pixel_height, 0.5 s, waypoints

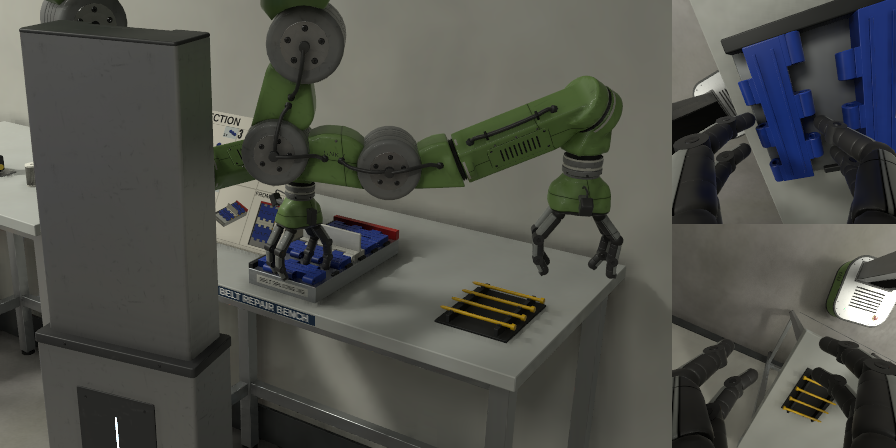R 379 566 1340, 0 100 0, -100 0 10, 87, tips 18 -59 147, 18 44 146, -18 38 146, -18 -37 147. L -70 741 1724, -4 100 -3, 78 5 63, 59, tips 18 38 146, 18 -38 147, -18 -44 147, -18 60 147. Base. Camera 795, 0 35 94, 100 -1 0

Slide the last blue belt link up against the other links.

R570263230500500500499t500500500i500500499m500500500r500500500 L298262060517499480500t500500500i500500501m500500500r500500500 B500500500
